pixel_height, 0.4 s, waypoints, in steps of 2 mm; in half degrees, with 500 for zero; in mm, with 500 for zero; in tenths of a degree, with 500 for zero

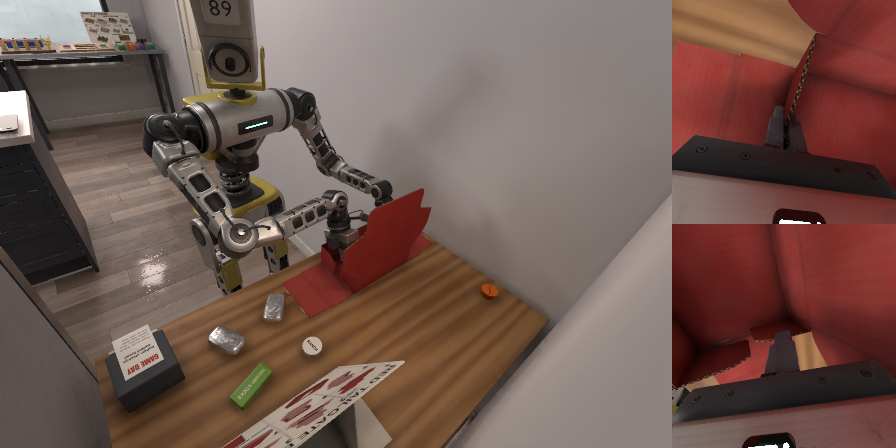R 92 682 675, 27 91 -32, 58 -41 -70, 0. L 272 743 856, 32 87 -38, -77 0 -64, 4. Base. Camera 1567, 5 61 79, 100 -8 0

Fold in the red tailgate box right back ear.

R346265443502508498501 L392245409500500500496 B500500500
